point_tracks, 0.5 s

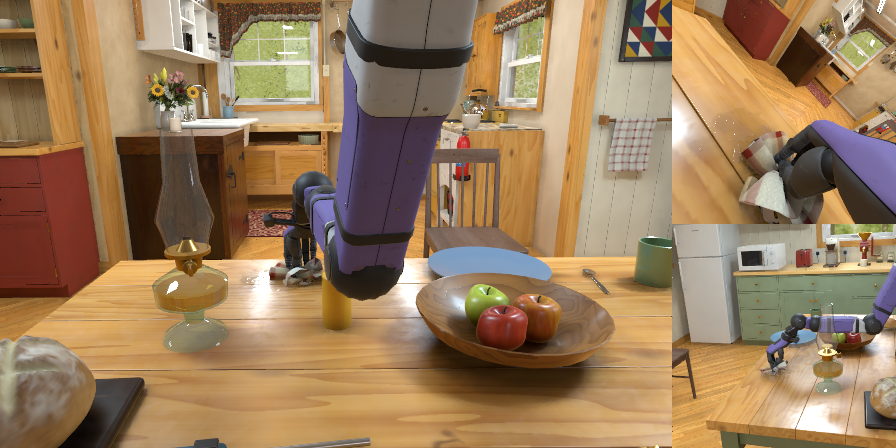R -91 105 1046, 1 96 27, -30 -26 92, 0, tips 17 58 114, 27 62 123, 5 44 118, -12 51 120, -27 54 107. Base. Camera 390, -1 -97 -26
0: (292.9, 218.0, 1.013)
1: (295.6, 271.2, 1.036)
2: (293.6, 268.0, 1.055)
3: (0.017, 0.058, 0.114)
4: (0.027, 0.062, 0.123)
5: (0.005, 0.044, 0.118)
6: (-0.012, 0.051, 0.120)
7: (-0.027, 0.054, 0.107)
base: (0.000, 0.000, 0.000)

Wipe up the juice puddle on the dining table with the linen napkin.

0: (256.3, 220.5, 1.000)
1: (259.8, 274.3, 1.023)
2: (258.5, 271.1, 1.041)
3: (0.020, 0.074, 0.102)
4: (0.020, 0.040, 0.115)
5: (0.004, 0.044, 0.118)
